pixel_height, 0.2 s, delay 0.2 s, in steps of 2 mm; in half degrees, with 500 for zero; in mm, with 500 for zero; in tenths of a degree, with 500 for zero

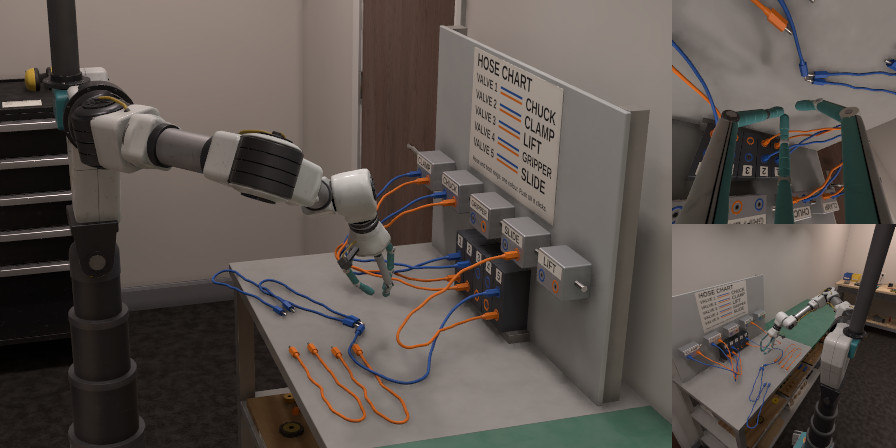R 103 916 2103, 22 87 43, -42 -32 85, 14, tips 0 -7 200, 23 14 200, -5 4 199. Base. Camera 1025, 0 34 94, 100 -1 0

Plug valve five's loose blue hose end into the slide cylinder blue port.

R360313030483512523499t500501500i500500500m500500500
